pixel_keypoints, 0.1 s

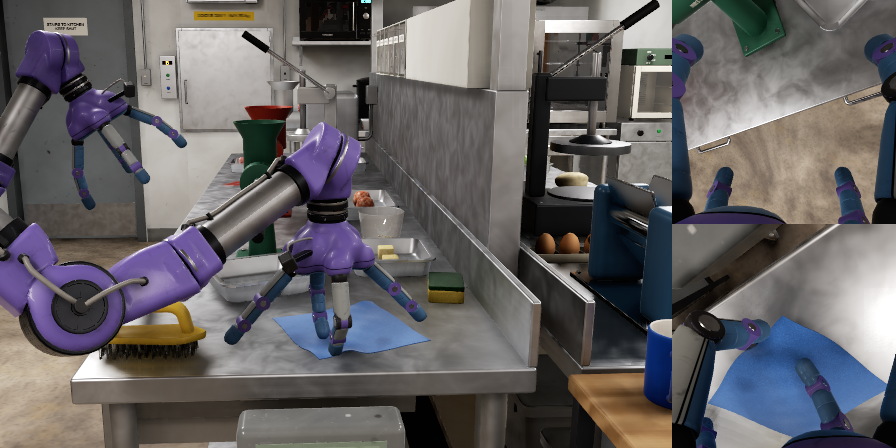R -11 168 1074, 1 97 23, -28 -22 93, 46, tips 0 -33 179, 145 0 158, 0 32 179, -146 0 158. L -410 -109 1456, 49 80 35, 39 16 -91, 195, tips 0 110 179, 110 0 179, 0 -110 179, -110 0 179. Camera 1308, 0 -98 -22

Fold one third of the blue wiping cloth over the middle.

R492556502499683500487659500t500500500i501500500m500500500r500500500 L264345500
